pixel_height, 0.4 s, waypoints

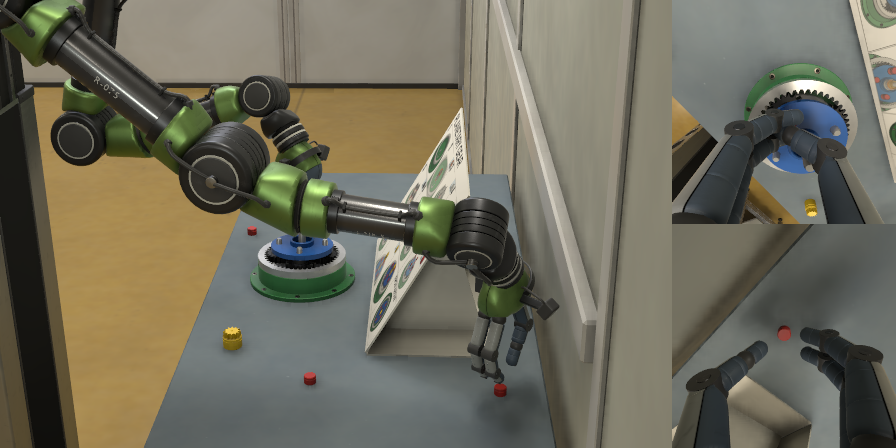R 219 801 1355, 0 100 0, -66 0 -75, 34, tips 0 -26 145, 12 25 146, -12 25 147. L -76 769 1786, 1 100 0, 78 -1 -63, 0, tips 0 -9 139, 12 10 139, -12 8 141. Base. Camera 852, -1 39 92, 100 2 0

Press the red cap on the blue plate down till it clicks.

R501363051500500500501t500500500i500500500m500500500 L300218095500500501500t500514507i500486508m500488506 B500500500
